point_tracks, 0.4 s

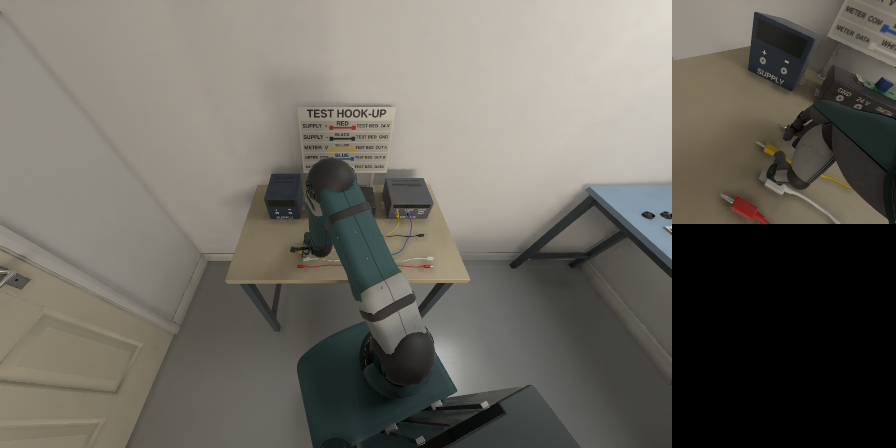R -141 113 982, -36 61 71, -2 -76 65, 12, tips 18 28 107, 17 66 108, 6 43 74. Base. Head -20 50. Camera 840, 0 -65 -76
0: (310.6, 233.0, 0.898)
1: (302.5, 251.9, 0.972)
2: (303.0, 245.9, 0.993)
3: (0.018, 0.028, 0.107)
4: (0.017, 0.066, 0.108)
5: (0.006, 0.043, 0.074)
base: (0.000, 0.000, 0.000)
head: (-0.348, 0.866)

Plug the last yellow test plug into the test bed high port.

0: (309.0, 235.6, 0.913)
1: (301.3, 254.0, 0.987)
2: (301.7, 248.0, 1.008)
3: (0.017, 0.028, 0.106)
5: (0.006, 0.044, 0.074)
